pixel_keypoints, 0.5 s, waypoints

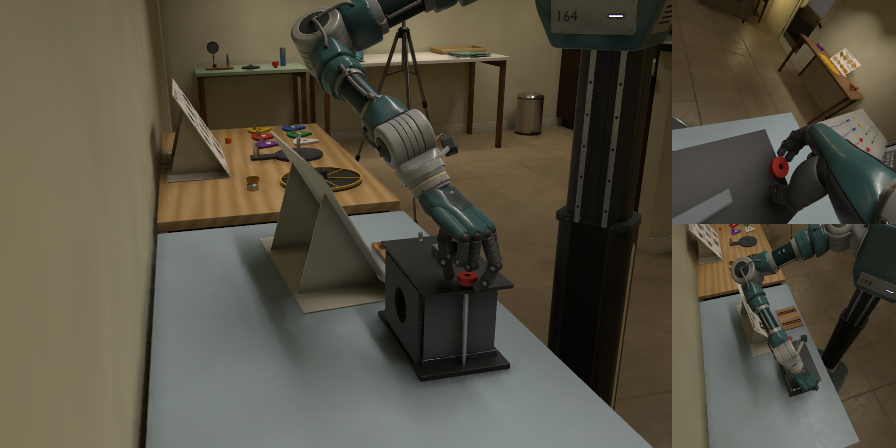R 192 77 996, 1 94 34, 78 21 -59, 37, tips 15 21 124, 23 72 125, 6 73 125, -10 40 66, -21 39 60. Base. Camera 575, -2 -94 -33

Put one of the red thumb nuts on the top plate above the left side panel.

R634460499612579472648570526t500500500m500499500r500500500l500500500 B500500500
